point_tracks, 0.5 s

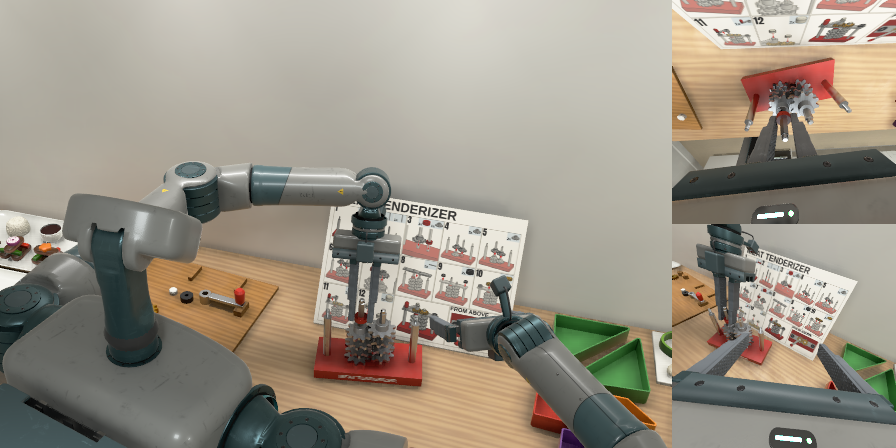R 246 174 1422, -15 -2 99, 99 -8 15, 128. L 50 180 1554, -7 96 25, 99 10 -11, 25. Base. Camera 1169, 2 -82 -57
0: (493.7, 328.8, 1.303)
1: (431.1, 322.4, 1.410)
2: (509.1, 314.7, 1.433)
10: (365.1, 256.2, 1.524)
11: (371.5, 315.0, 1.552)
12: (348.8, 312.4, 1.557)
base: (0.000, 0.000, 0.000)

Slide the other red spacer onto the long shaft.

0: (493.8, 328.8, 1.303)
1: (431.1, 322.5, 1.411)
2: (509.2, 314.8, 1.433)
10: (364.0, 261.0, 1.530)
11: (364.2, 318.7, 1.560)
12: (354.1, 317.6, 1.562)
